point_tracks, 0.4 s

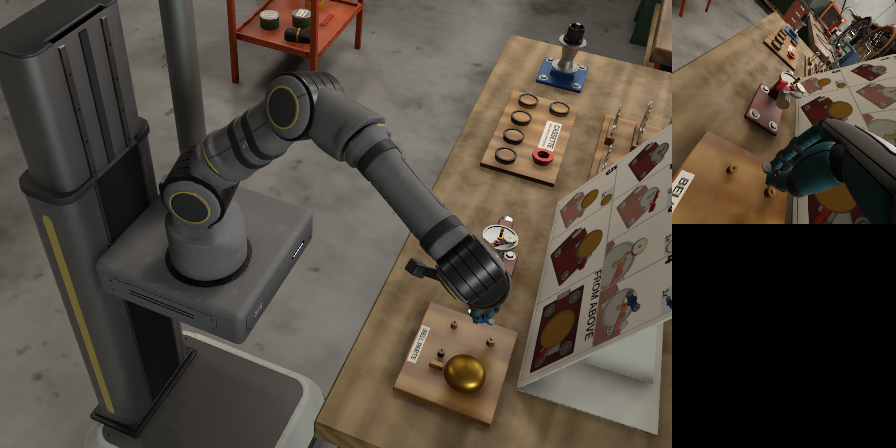R 208 129 1017, -5 72 69, 67 -49 56, 3, tips 13 32 105, 18 46 106, 4 49 106. Base. Camera 855, 4 -72 -70
0: (497.1, 255.2, 0.934)
1: (475.4, 317.0, 1.011)
2: (484.1, 308.1, 1.024)
3: (0.013, 0.032, 0.105)
4: (0.018, 0.046, 0.106)
5: (0.004, 0.049, 0.106)
base: (0.000, 0.000, 0.000)

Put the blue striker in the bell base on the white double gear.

0: (514.8, 192.3, 0.949)
1: (489.5, 254.3, 1.031)
2: (502.5, 253.0, 1.034)
3: (0.013, 0.038, 0.102)
4: (0.018, 0.041, 0.104)
5: (0.004, 0.046, 0.104)
